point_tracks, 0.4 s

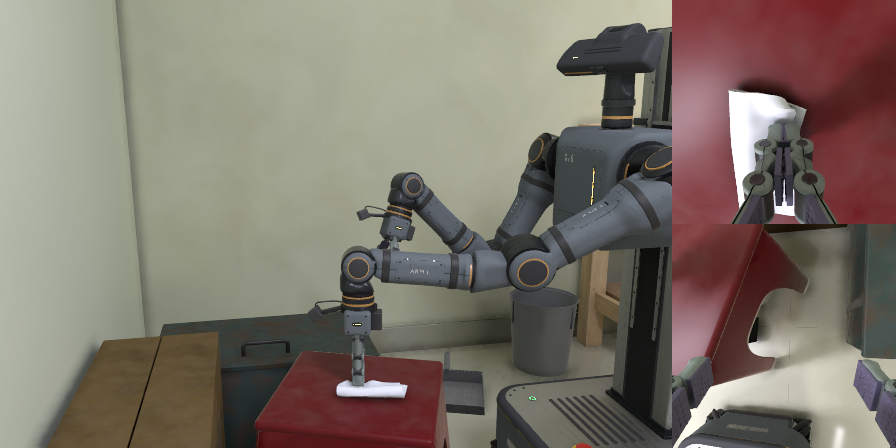R 108 124 1464, -29 96 -5, -16 0 99, 106. L 45 305 1200, 1 99 13, 10 -13 99, 0. Camera 1007, -2 -98 -21
0: (393.6, 227.0, 1.470)
1: (385.7, 276.3, 1.402)
2: (373.7, 272.0, 1.526)
10: (357.2, 317.5, 1.184)
11: (357.6, 374.0, 1.210)
12: (357.0, 377.8, 1.190)

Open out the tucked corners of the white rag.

0: (393.6, 227.0, 1.470)
1: (385.7, 276.4, 1.402)
2: (373.7, 272.1, 1.526)
10: (360.7, 306.3, 1.179)
11: (362.1, 360.4, 1.219)
12: (360.8, 369.3, 1.173)
